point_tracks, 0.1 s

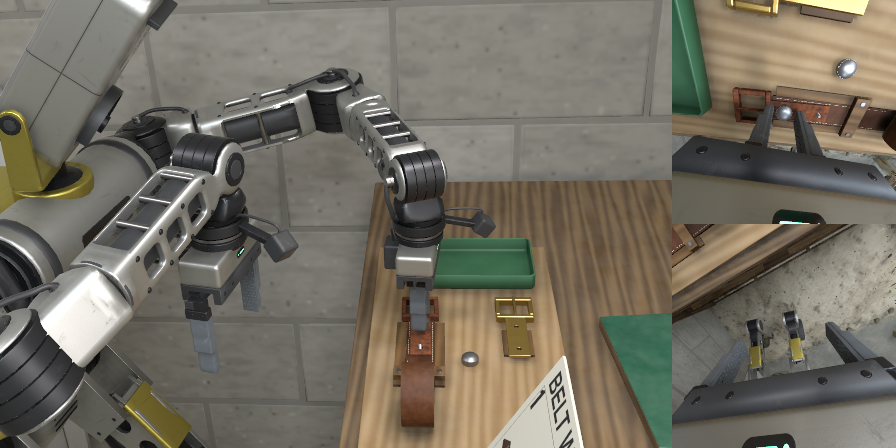R -120 121 1041, 6 87 48, -31 48 -82, 110. L 115 122 1247, 6 88 48, -19 48 -86, 30. Camera 764, -6 -87 -48
0: (217.7, 237.9, 0.983)
1: (252.1, 297.7, 1.095)
2: (206.3, 363.0, 0.988)
10: (417.8, 236.0, 1.189)
11: (417.2, 322.6, 1.225)
12: (421.3, 302.1, 1.268)

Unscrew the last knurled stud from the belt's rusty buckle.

0: (217.8, 238.0, 0.983)
1: (252.3, 297.8, 1.095)
2: (206.5, 363.1, 0.988)
10: (418.7, 237.4, 1.190)
11: (409.3, 321.6, 1.232)
12: (430.6, 304.6, 1.264)
